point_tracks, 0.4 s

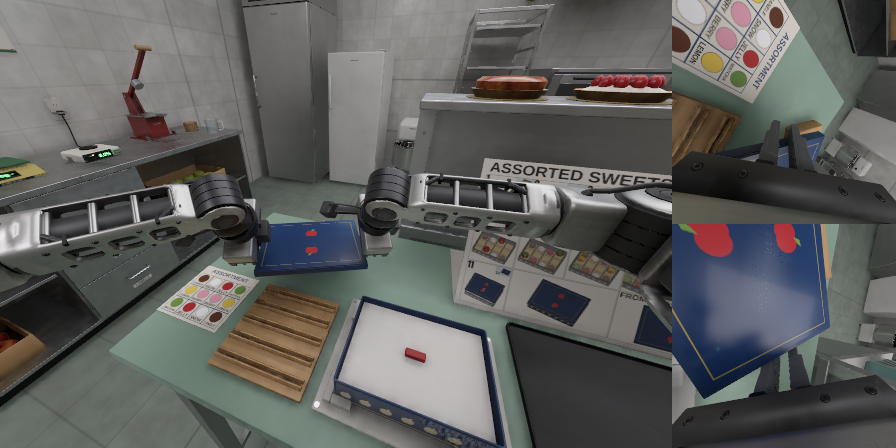R 65 40 532, -4 40 92, -8 -92 39, 13. L -171 52 513, -6 40 92, -7 -92 39, 13. Base. Camera 1269, 0 -84 -54
0: (374.3, 219.0, 0.422)
1: (364.7, 248.1, 0.525)
2: (362.9, 234.1, 0.538)
10: (238.6, 225.9, 0.403)
11: (256.5, 240.0, 0.520)
12: (255.5, 254.6, 0.507)
base: (0.000, 0.000, 0.000)

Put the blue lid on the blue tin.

0: (388.4, 249.7, 0.349)
1: (375.4, 276.9, 0.453)
2: (373.9, 260.0, 0.466)
10: (232.3, 253.0, 0.344)
11: (257.4, 262.2, 0.460)
12: (255.4, 279.3, 0.447)
